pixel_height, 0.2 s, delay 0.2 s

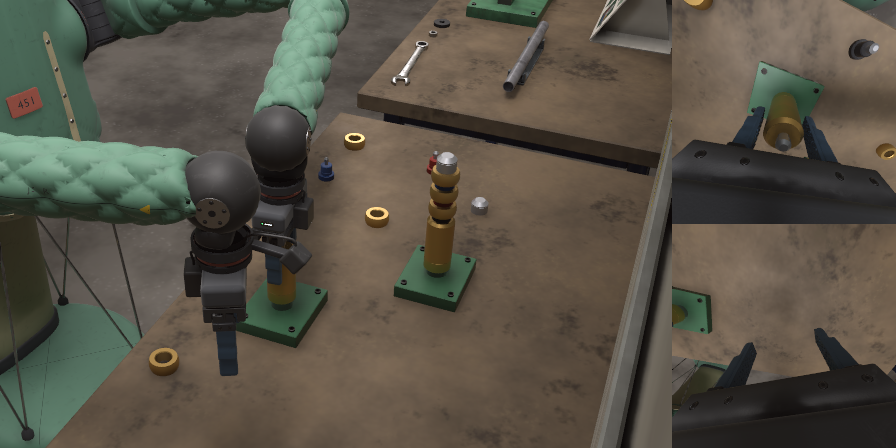R -116 742 830, 0 100 0, 7 0 -100, 82. L -67 815 1077, 0 100 0, 27 0 96, 53. Camera 914, 1 57 82, 100 -2 0

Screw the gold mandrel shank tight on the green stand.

R229338172 L281262100500458500480
